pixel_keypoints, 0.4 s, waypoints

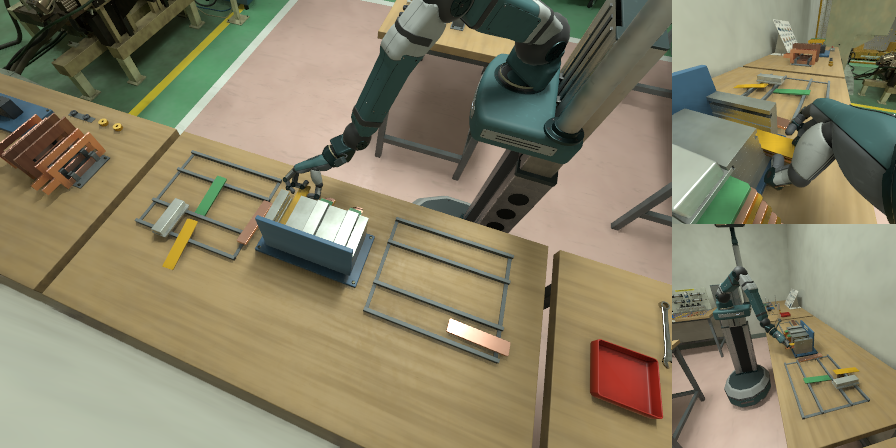R -102 -78 941, -24 90 36, -93 -31 18, 23, tips 17 21 106, 16 73 108, 6 43 74. Base. Camera 842, -1 -50 -87

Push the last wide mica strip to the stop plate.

R474395505474459504457451505t500499500i501499500m500500500
